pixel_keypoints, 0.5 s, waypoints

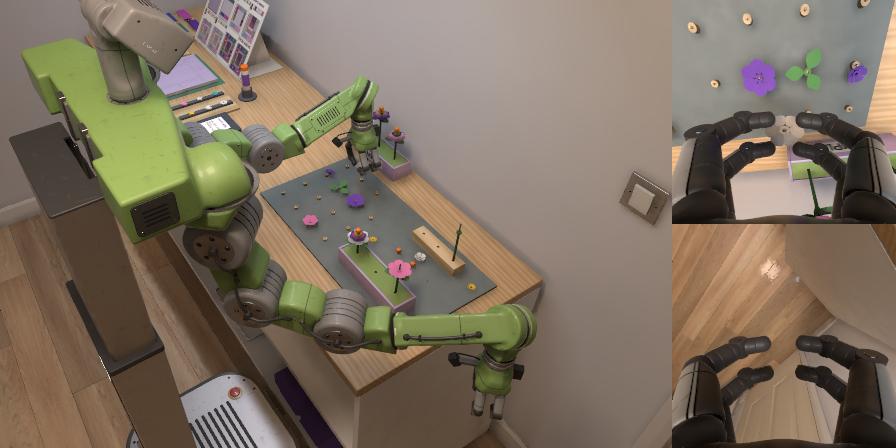R 308 366 1235, -1 72 69, 20 -68 71, 24, tips 19 -20 130, 18 20 130, -18 20 131, -18 -20 131. L 78 -165 1730, 4 70 72, -42 -64 65, 19, tips 18 19 130, 18 -17 130, -18 -17 130, -18 18 131. Base. Camera 1180, 0 -72 -69

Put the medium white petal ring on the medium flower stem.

R657712500646772502646749498t500500500i500500500m500500500r500500500 L532387403529436407535445409t500500500i500501500m500502499r500497499 B500500500
